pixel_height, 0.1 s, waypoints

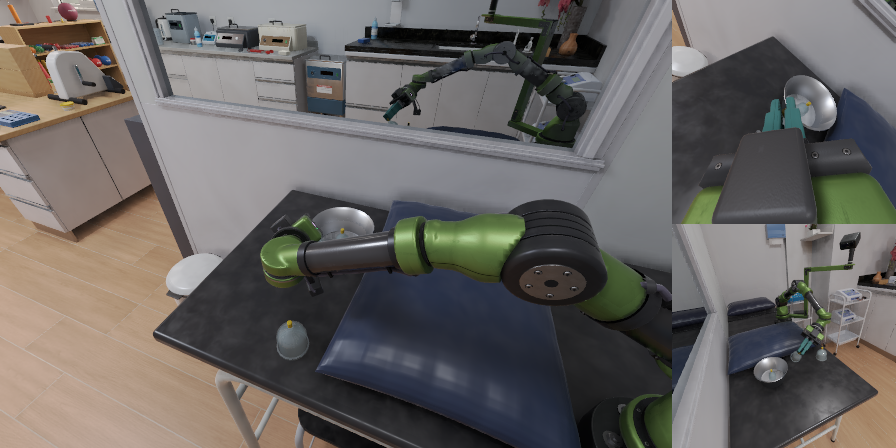R -78 408 507, -2 44 90, 80 -54 28, 9. Camera 559, 0 61 79, 100 0 0

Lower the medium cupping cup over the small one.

R321211157511521536491
